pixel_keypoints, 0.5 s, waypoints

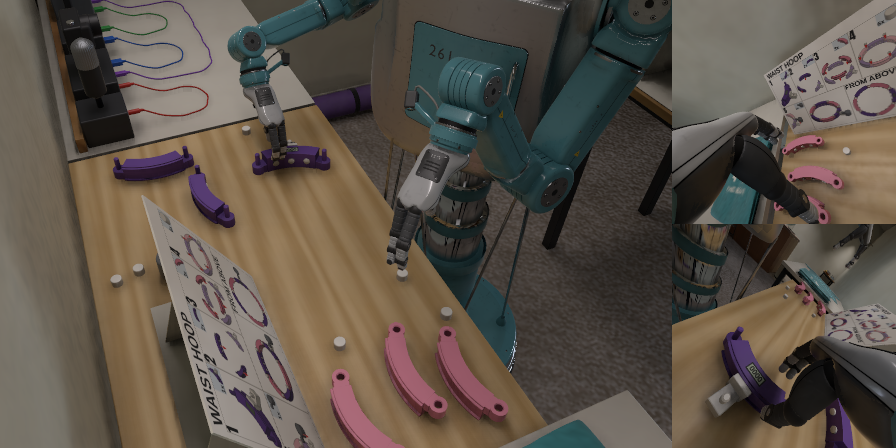R -138 -176 1368, -1 71 70, 37 66 -66, 54, tips 15 12 125, 21 81 126, 4 81 125. L 113 13 892, 0 71 70, 51 -60 61, 96, tips 15 12 123, 21 -106 124, 4 -106 125. Base. Camera 897, 0 -71 -70

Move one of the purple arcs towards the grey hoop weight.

R418303466423358472424391465t500500500i500500500m500500500 L585417500 B500500500
